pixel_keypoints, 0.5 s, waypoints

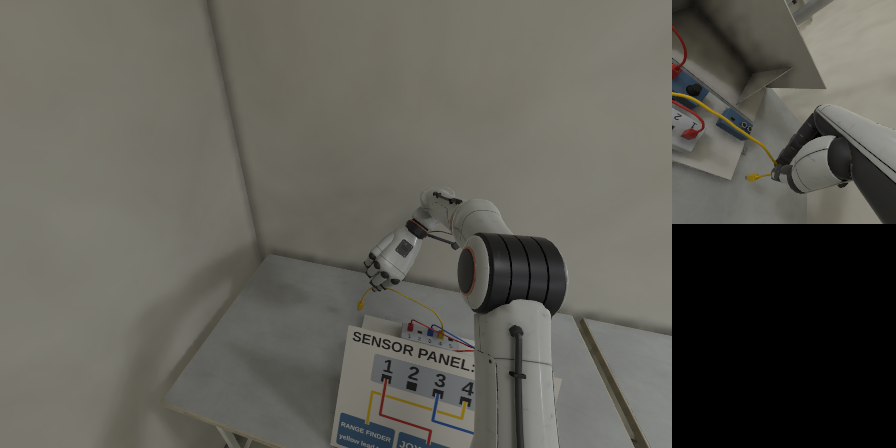R 123 181 831, -37 60 70, -52 50 -70, 0, tips 23 57 178, 25 74 179, 9 64 89, -14 61 80, -31 59 72. Base. Camera 815, 0 -81 -58

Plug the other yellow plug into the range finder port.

R560549575542571575540576578t500516495i501485495m500500500r500500500l501499500 B500500500
